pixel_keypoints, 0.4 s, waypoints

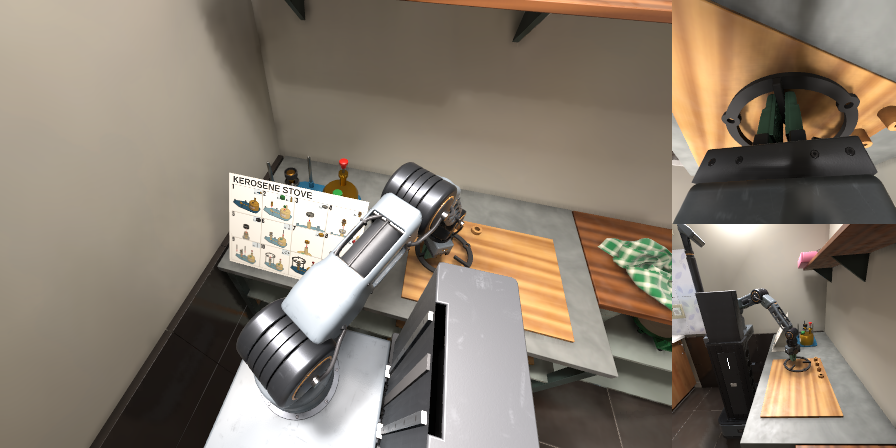R 301 92 922, -1 62 79, -25 -76 60, 8. Base. Head -75 52. Camera 836, 0 -61 -79

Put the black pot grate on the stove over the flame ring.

R598437402590484415587478409 B500500500 E500500
